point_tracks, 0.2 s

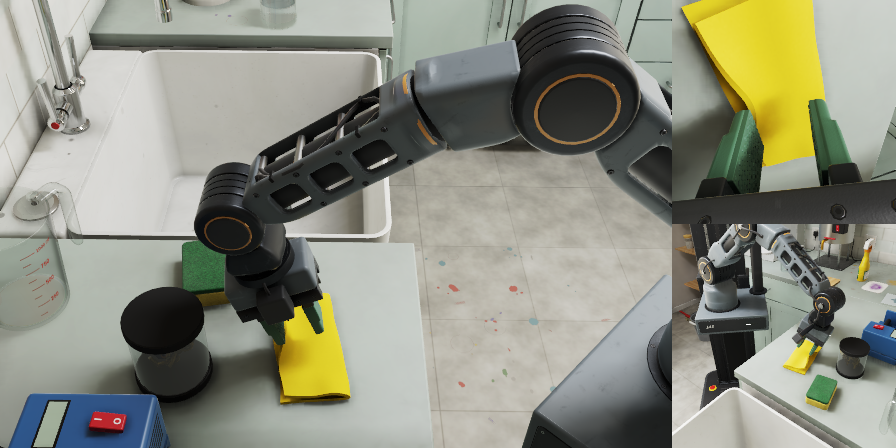R -47 114 857, 30 69 66, 95 -30 -12, 37. Camera 709, 1 -75 -67
0: (257.8, 252.5, 0.778)
1: (272.8, 326.8, 0.860)
2: (318.2, 313.4, 0.854)

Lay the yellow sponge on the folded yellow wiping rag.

0: (253.0, 227.0, 0.761)
1: (244.8, 310.3, 0.845)
2: (325.4, 290.3, 0.838)
